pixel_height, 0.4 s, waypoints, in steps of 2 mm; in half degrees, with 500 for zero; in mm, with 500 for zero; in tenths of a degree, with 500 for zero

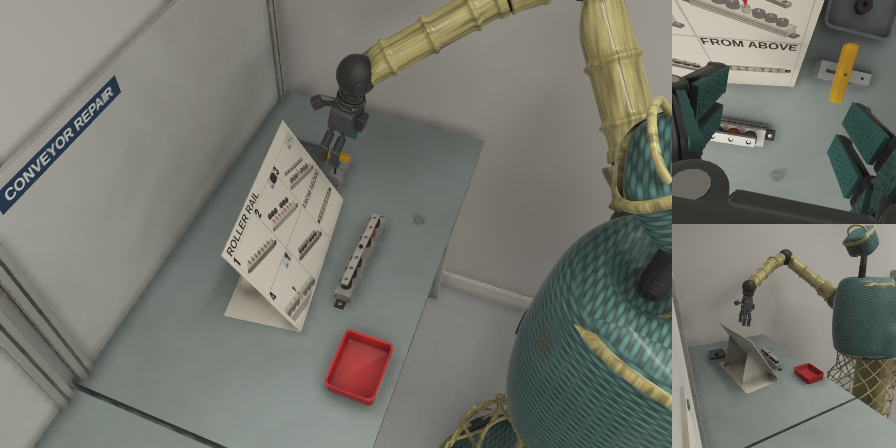R -18 1023 1057, -19 98 10, 45 0 89, 92. Base. Camera 2128, -2 78 62, 100 2 0

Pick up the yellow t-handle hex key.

R327142527489492478500 B500500500
